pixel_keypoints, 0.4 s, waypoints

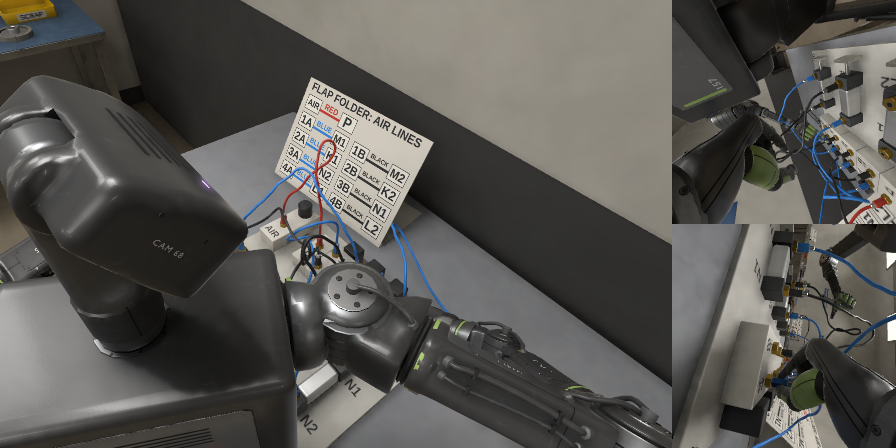R 141 184 894, -18 -23 96, -98 -5 -20, 0, tips 12 36 124, 16 57 125, 7 45 63, -11 43 56, -22 42 51. L -190 54 788, 84 0 54, -40 -67 62, 11, tips 15 -28 124, 15 -66 125, 6 -43 74, -10 -40 66, -21 -39 60. Base. Camera 826, 6 -70 -71

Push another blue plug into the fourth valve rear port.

R588672507572632507560632506t507530486i506469484m500500501r500500500l500500500 L328546500395531503400552498t500500500i500500500m500500500r500500500l500500500 B500500500
